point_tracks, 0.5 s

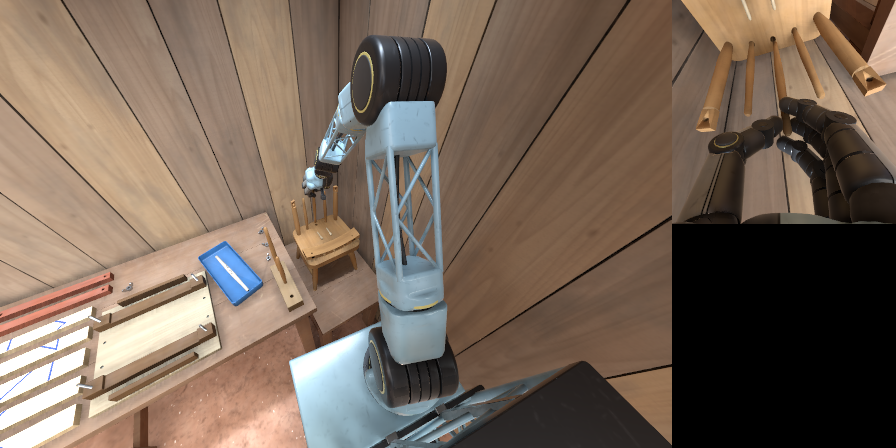R -103 -166 1058, -26 22 94, -96 7 -28, 6, tips 0 -13 175, 30 2 175, 0 16 179, -30 1 175. Camera 1161, 0 -68 -73
0: (317.9, 177.4, 0.945)
1: (315.8, 187.8, 1.061)
2: (310.4, 187.9, 1.054)
3: (0.000, -0.013, 0.175)
4: (0.030, 0.002, 0.175)
5: (0.000, 0.016, 0.179)
6: (-0.030, 0.001, 0.175)

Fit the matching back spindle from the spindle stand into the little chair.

0: (318.7, 178.0, 0.945)
1: (315.9, 188.4, 1.061)
2: (311.8, 188.5, 1.055)
3: (0.000, -0.003, 0.171)
5: (0.000, 0.000, 0.172)
